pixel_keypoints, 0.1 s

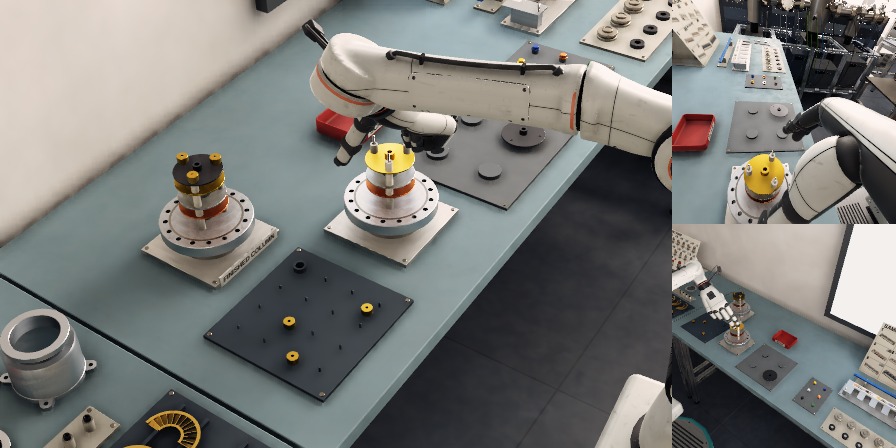R 83 -130 1496, -16 45 88, 86 -36 35, 136, tips 21 -16 175, 33 149 177, 9 149 178, -14 57 94, -31 56 85. Base. Camera 1079, -5 -75 -66

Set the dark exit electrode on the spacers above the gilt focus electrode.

R579279500519378498598327499t500511502i500490501m500489500l500500500 B500500500
